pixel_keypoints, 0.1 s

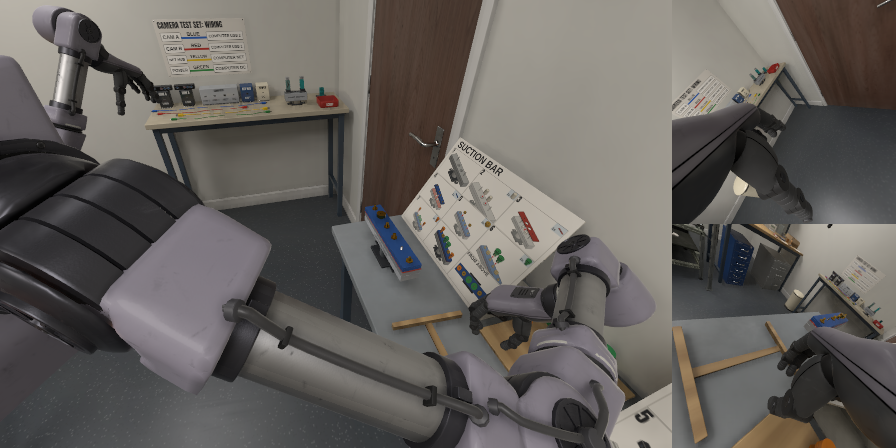R 309 221 613, -5 80 59, -73 -43 53, 39, tips 15 20 124, 23 73 125, 5 73 125, -11 40 66, -27 38 59. L -556 -338 873, -1 79 62, -35 58 -74, 96, tips 15 12 123, 26 -105 124, 5 -106 125, -16 -106 122, -40 -102 103. Base. Camera 623, 1 -79 -62

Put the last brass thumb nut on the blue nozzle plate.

R690637445682710454647683451t500500500i500500501m500499500r500500499l500500500 L286250500286330500320312500 B500500500
